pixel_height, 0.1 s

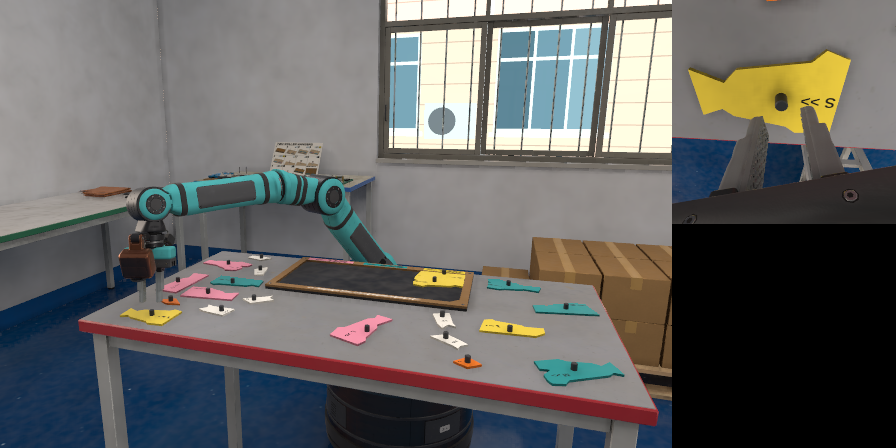R -447 425 1139, 1 99 -17, 100 0 3, 28. Base. Camera 477, 0 21 98, 100 0 0

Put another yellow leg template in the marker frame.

R150298046 B500500500
